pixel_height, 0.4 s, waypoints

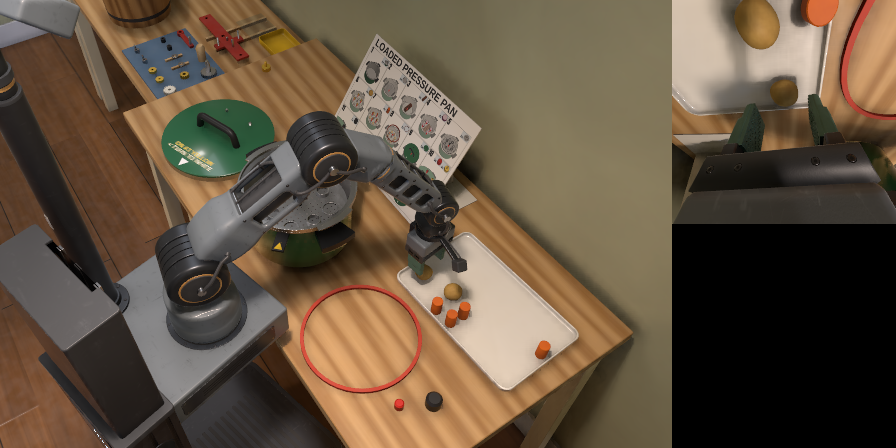R 197 1180 873, -1 100 0, -76 0 -66, 56. Base. Camera 1254, 0 77 64, 100 0 0

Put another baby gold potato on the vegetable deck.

R423268036500500499500 B500500500
